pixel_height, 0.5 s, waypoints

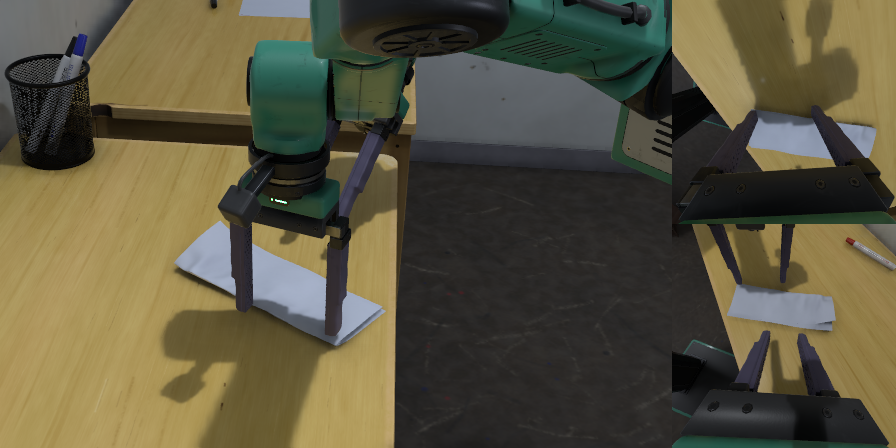R 2 517 894, -37 71 -60, -85 0 53, 40. L -27 545 744, 0 100 0, -93 0 38, 80. Camera 572, 2 52 86, 100 -3 0

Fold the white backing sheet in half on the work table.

R322201057501500500500 L245258059500515501454
